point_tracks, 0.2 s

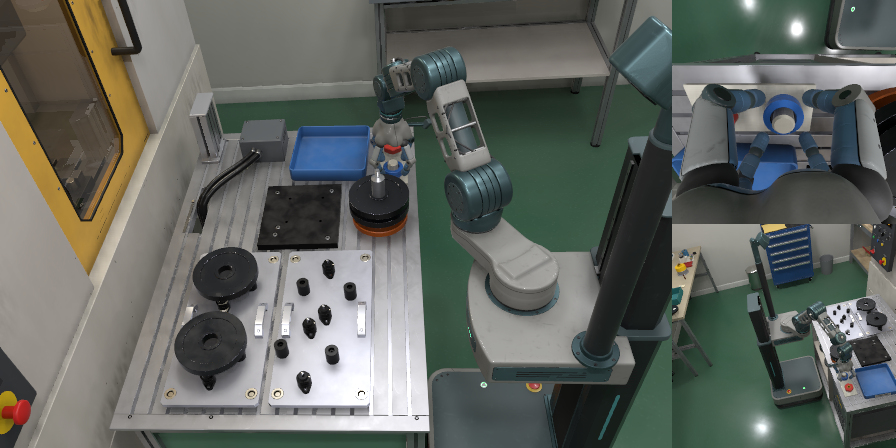R 164 -174 1812, 9 71 70, -74 52 -43, 72, tips 0 -46 157, 45 0 158, 0 45 157, -45 0 157. Base. Camera 1203, -9 -71 -70
0: (390.7, 128.6, 1.728)
1: (403.0, 155.0, 1.832)
2: (380.7, 170.2, 1.793)
3: (0.000, -0.046, 0.157)
4: (0.045, 0.000, 0.158)
5: (0.000, 0.045, 0.157)
6: (-0.045, 0.000, 0.157)
base: (0.000, 0.000, 0.000)

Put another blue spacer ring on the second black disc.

0: (390.6, 131.2, 1.734)
1: (402.8, 157.3, 1.837)
2: (380.5, 172.5, 1.798)
3: (0.000, -0.046, 0.158)
4: (0.044, 0.000, 0.158)
6: (-0.046, 0.000, 0.158)
